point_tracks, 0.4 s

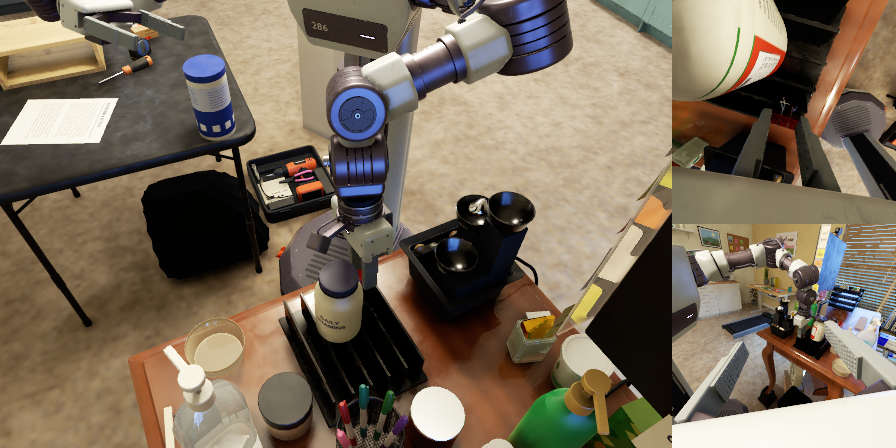R -292 -302 819, 90 40 -20, -37 43 -82, 104. L 44 87 818, 7 76 65, -43 -56 71, 31. Camera 1651, 0 -66 -75
0: (93.9, 11.4, 0.843)
1: (177.9, 30.7, 0.870)
2: (126.4, 40.3, 0.768)
10: (360.1, 219.8, 0.740)
11: (355.3, 267.1, 0.836)
12: (370.4, 287.3, 0.799)

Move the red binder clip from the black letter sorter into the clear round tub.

0: (94.0, 11.2, 0.843)
1: (178.0, 30.6, 0.870)
2: (126.5, 40.1, 0.768)
10: (318.7, 188.2, 0.719)
11: (316.2, 244.6, 0.807)
12: (325.4, 260.1, 0.778)
